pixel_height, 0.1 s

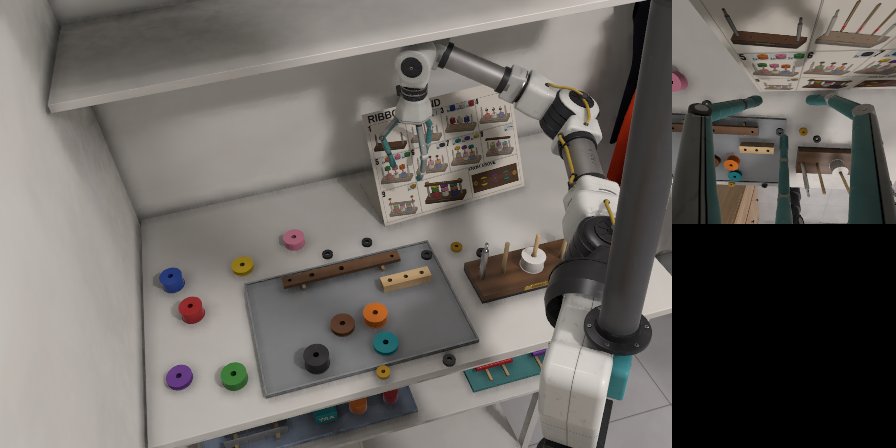R 126 947 1164, 0 100 -1, 98 0 -22, 76, tips 0 -44 199, 39 22 199, -38 22 200. Base. Camera 1133, -5 70 71, 100 7 0

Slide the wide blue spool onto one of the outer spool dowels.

R410165186500500500501t500499501i500500501m500500500 B492499541
